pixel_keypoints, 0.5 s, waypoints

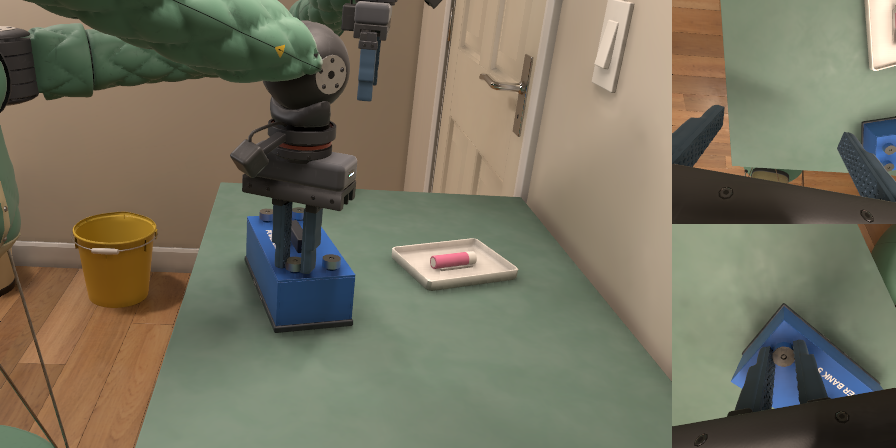R -44 37 788, -7 92 38, -93 -19 30, 20. L 48 -210 1079, -7 92 38, -11 37 -92, 110. Camera 416, 7 -92 -38

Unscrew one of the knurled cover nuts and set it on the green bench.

R464393500471553505446548494 L538167500527304500534279500
